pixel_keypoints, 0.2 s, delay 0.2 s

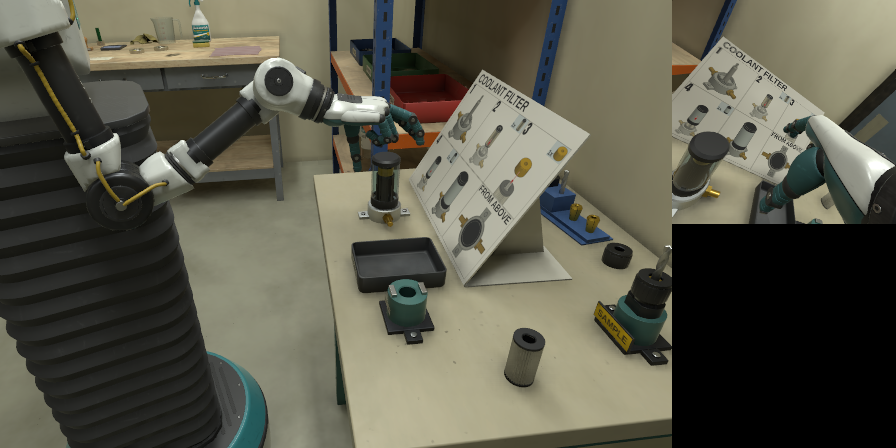R 90 -128 791, 47 73 50, 88 -40 -24, 96, tips 15 -12 123, 23 106 124, 6 106 125, -10 40 66, -21 39 60. Base. Camera 491, -2 -86 -52

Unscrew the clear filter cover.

R515304524507399548566372546t500500500i499500500m500500500r500501500l500500500 B500500500
